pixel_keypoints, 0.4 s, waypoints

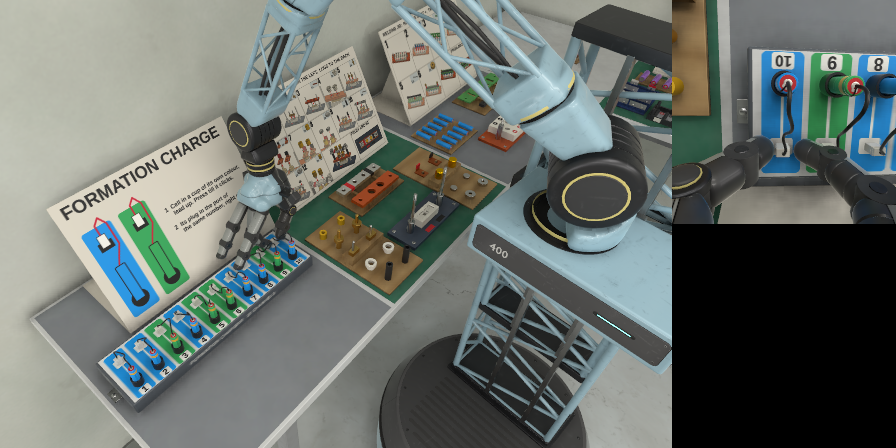R -146 28 1183, 6 81 58, -67 47 -58, 17, tips 0 -21 176, 30 124 157, 0 19 178, -30 124 157. Base. Camera 915, 1 -71 -70

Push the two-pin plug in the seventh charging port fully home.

R428448500t500500500i500500500m500499499r500501499 B500500500
